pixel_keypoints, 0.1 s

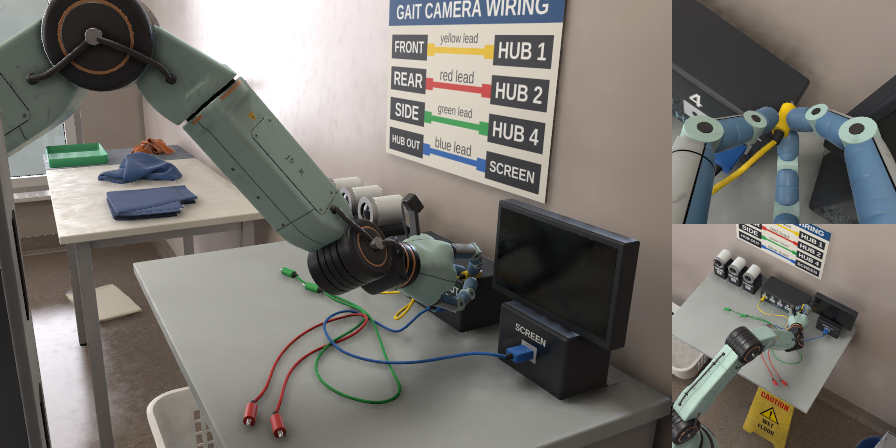R 189 74 906, 69 14 71, 66 29 -70, 8, tips 0 -13 145, 10 5 144, -8 8 144. Base. Camera 427, 0 -96 -29

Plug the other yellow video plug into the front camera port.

R576561494617567496634579493t500519488i476486481m520484483 B500500500
